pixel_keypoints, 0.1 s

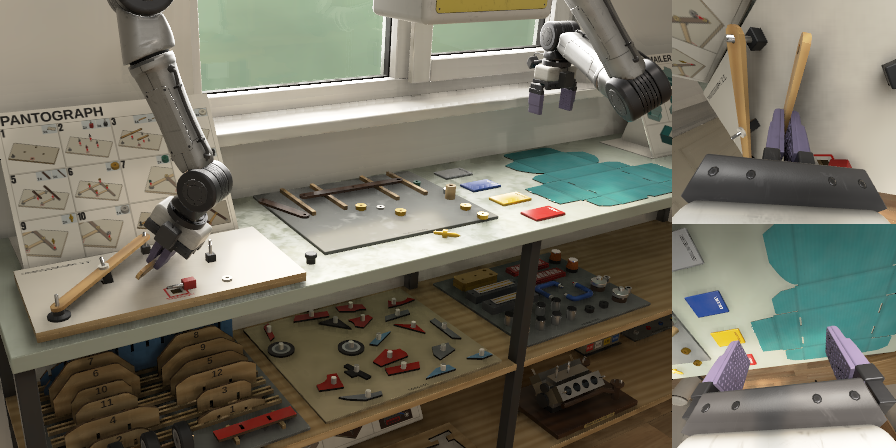R 539 -294 1833, -2 93 38, 87 -17 47, 94. L -311 58 1286, -55 70 46, 79 62 -1, 5. Base. Camera 600, 2 -93 -38

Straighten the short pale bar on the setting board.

R719252500 L355482501328558502319548502 B500500500
